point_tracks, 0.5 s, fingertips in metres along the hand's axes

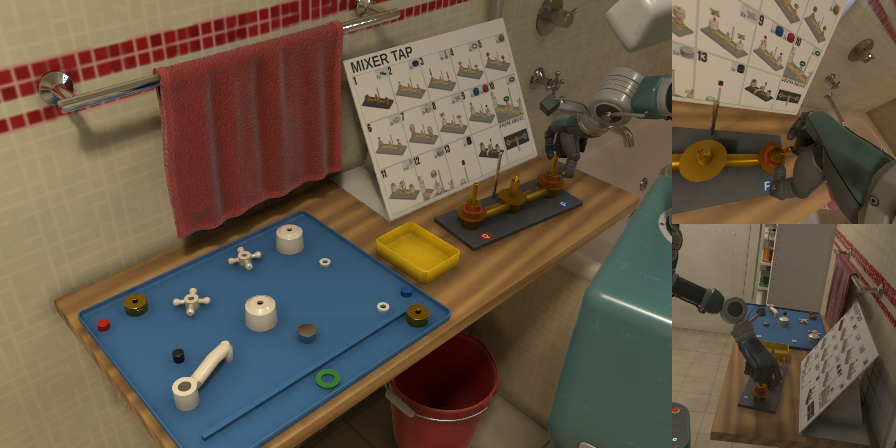R 416 -106 1254, -7 81 58, -7 -58 81, 27, tips 16 18 106, 16 77 108, 6 43 74, -10 40 66, -21 39 59. Base. Camera 698, 1 -82 -57
0: (571.3, 109.5, 1.185)
1: (558.0, 173.5, 1.235)
2: (549.6, 160.8, 1.273)
3 thumb: (0.016, 0.018, 0.106)
4 index: (0.016, 0.077, 0.108)
5 middle: (0.006, 0.043, 0.074)
6 ring: (-0.010, 0.040, 0.066)
7 little: (-0.021, 0.039, 0.059)
base: (0.000, 0.000, 0.000)

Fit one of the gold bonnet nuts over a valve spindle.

0: (578.9, 74.9, 1.141)
1: (564.8, 142.7, 1.191)
2: (555.9, 130.6, 1.229)
3 thumb: (0.015, 0.018, 0.106)
4 index: (0.016, 0.076, 0.107)
